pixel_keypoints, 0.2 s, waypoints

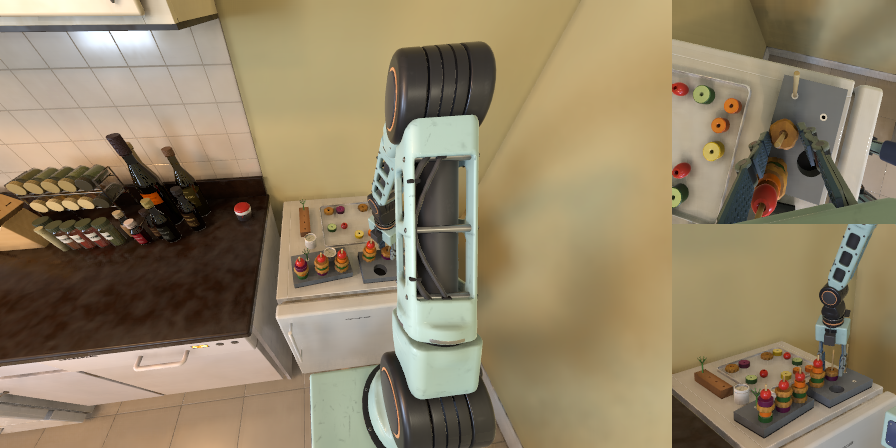R 187 92 811, 22 55 81, 60 58 -56, 47. Base. Camera 718, 0 -70 -72

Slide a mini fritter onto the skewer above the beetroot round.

R549511501543527504558547497 B500500500
